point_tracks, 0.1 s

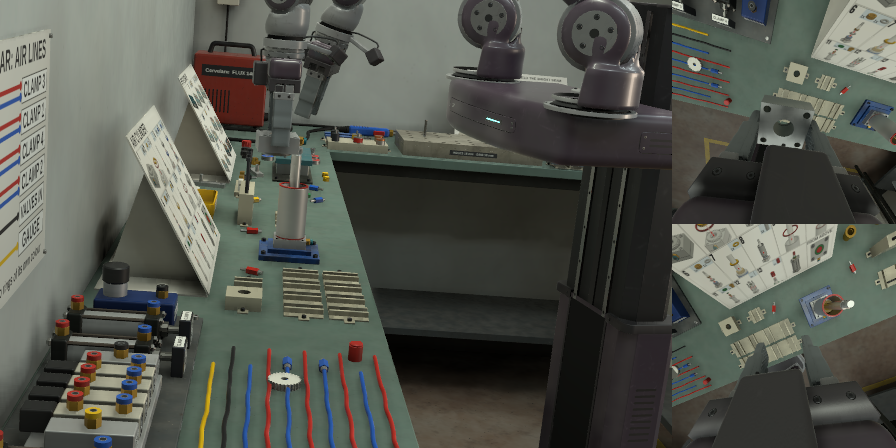R -52 -209 1907, -34 90 26, 19 -21 96, 50. L -91 -141 1673, -8 97 22, -14 -23 96, 64. Base. Camera 543, 9 -97 -22
0: (328.7, 44.3, 1.875)
1: (302.2, 109.3, 1.873)
2: (310.6, 105.4, 1.940)
10: (282.9, 58.2, 1.647)
11: (275.2, 130.6, 1.713)
12: (279.7, 138.3, 1.633)
base: (0.000, 0.000, 0.000)

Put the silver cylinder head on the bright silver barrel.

0: (328.8, 44.4, 1.875)
1: (302.2, 109.3, 1.873)
2: (310.6, 105.4, 1.940)
10: (282.5, 51.4, 1.663)
11: (276.6, 123.7, 1.725)
12: (276.9, 130.1, 1.654)
